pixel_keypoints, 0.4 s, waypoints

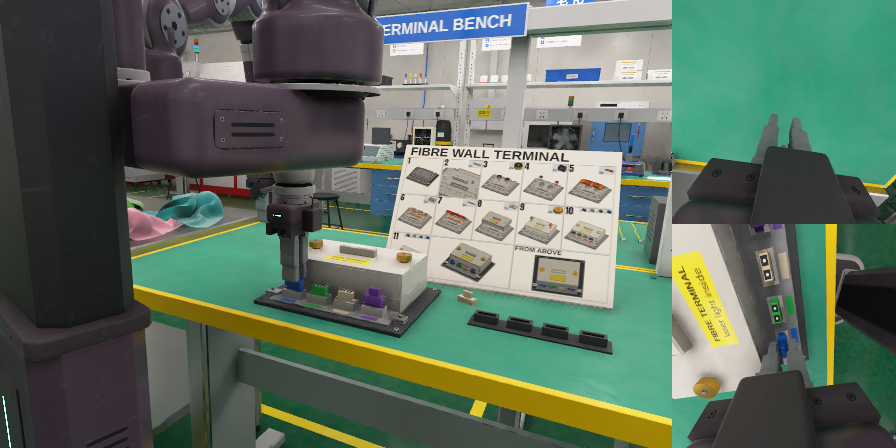R -72 83 807, -1 98 21, -46 18 -87, 14. L -171 -20 1156, -2 98 20, -47 17 -87, 19. Base. Camera 308, 2 -98 -21

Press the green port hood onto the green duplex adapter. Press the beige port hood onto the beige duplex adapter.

R457448495464547498451556491 L440417498435492494445488501 B500500500
